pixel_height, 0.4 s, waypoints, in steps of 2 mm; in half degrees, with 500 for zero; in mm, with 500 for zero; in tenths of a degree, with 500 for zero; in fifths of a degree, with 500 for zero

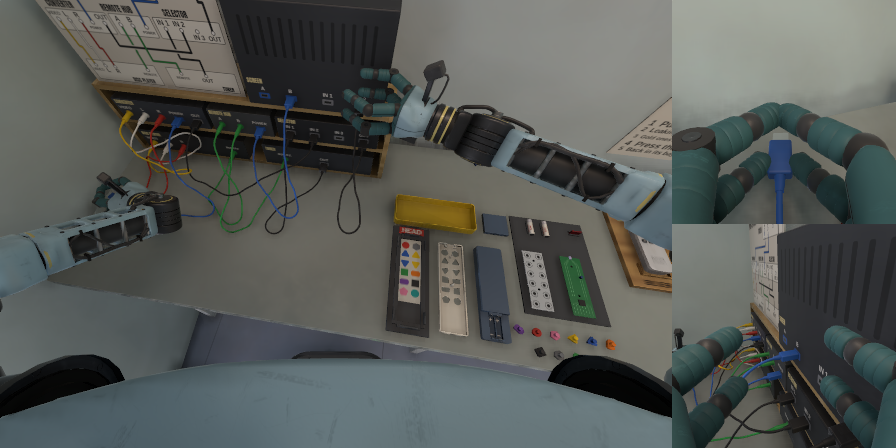R 39 307 435, -88 -3 47, 47 0 88, 49, tips 19 -33 131, 19 33 131, -19 33 131, -19 -33 131. L -551 552 400, -86 27 44, 46 -1 89, 0, tips 19 2 129, 19 -7 131, -19 -16 131, -19 11 130. Base. Head 0 60. Camera 1416, 0 87 49, 100 0 0

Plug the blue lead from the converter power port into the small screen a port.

R357093554500500500501t500500500i500499500m500500500r500500500 L121173479513551514500t500479486i500533476m500535478r500468479 B500500500
